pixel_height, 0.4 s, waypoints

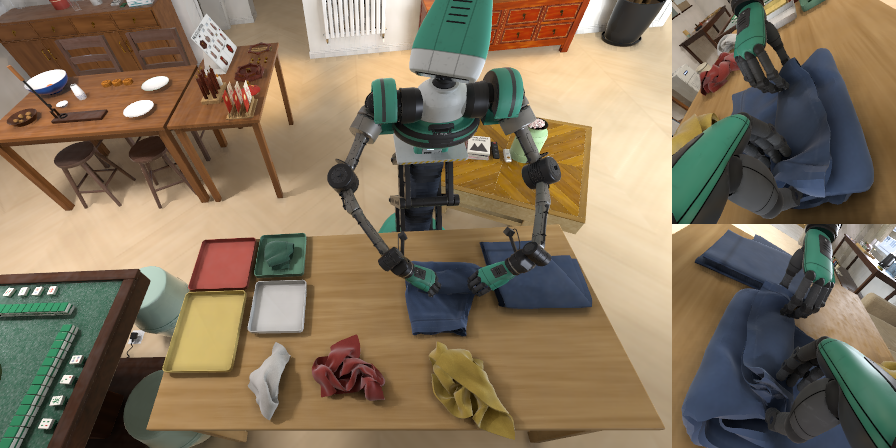R 213 1066 539, 10 99 11, 95 -7 -30, 34, tips 15 22 124, 21 71 125, 4 72 125, -12 72 121, -27 74 109. L 401 1067 535, -10 99 12, 96 7 28, 35, tips 15 -22 124, 21 -72 126, 4 -72 125, -13 -71 121, -28 -74 109. Base. Camera 1108, -7 79 61, 100 9 0

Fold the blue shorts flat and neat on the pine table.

R420282078493508502499t500500500i500500500m500500500r500500500l500500500 L486279077493491498499t500500500m500500500r500500500l500500500 B500500500
